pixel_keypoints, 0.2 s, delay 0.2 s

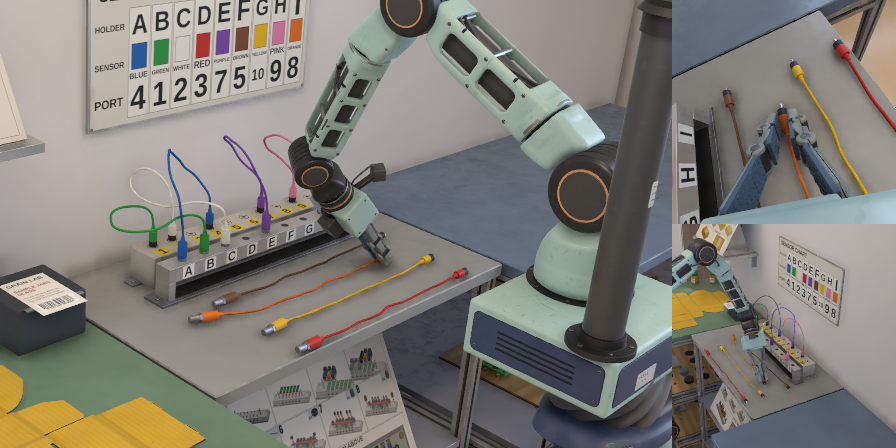R 79 51 2014, 43 54 73, 64 39 -66, 12. Base. Camera 855, 9 -92 -39

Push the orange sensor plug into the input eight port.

R533418493540489488543499492 B500500500
